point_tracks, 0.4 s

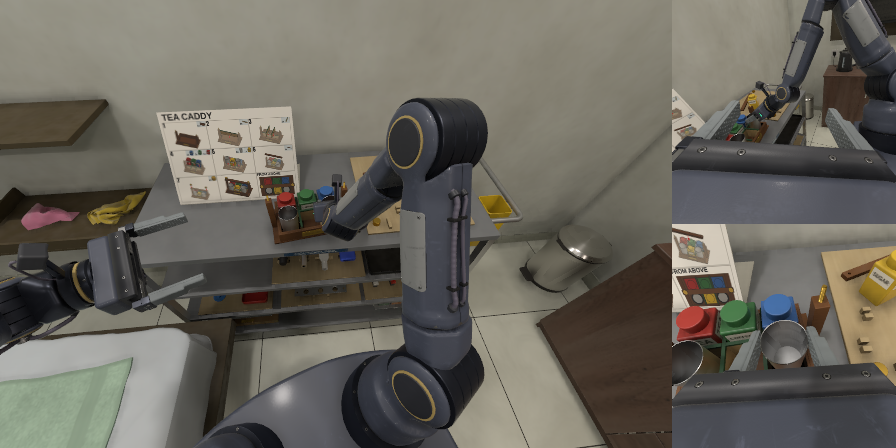R -16 -65 815, -12 -28 95, 99 -12 9, 56. L -242 40 436, 87 -33 37, 47 79 -39, 110. Base. Camera 692, 0 -63 -77
0: (334.6, 211.1, 0.701)
1: (317.5, 203.0, 0.811)
2: (342.2, 200.3, 0.818)
10: (98.6, 277.5, 0.392)
11: (197.0, 282.5, 0.411)
12: (176.9, 216.2, 0.461)
base: (0.000, 0.000, 0.000)

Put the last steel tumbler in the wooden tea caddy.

0: (334.9, 213.6, 0.709)
1: (320.1, 204.9, 0.820)
2: (340.2, 202.7, 0.826)
10: (98.5, 277.5, 0.392)
11: (196.9, 282.6, 0.411)
12: (176.8, 216.2, 0.461)
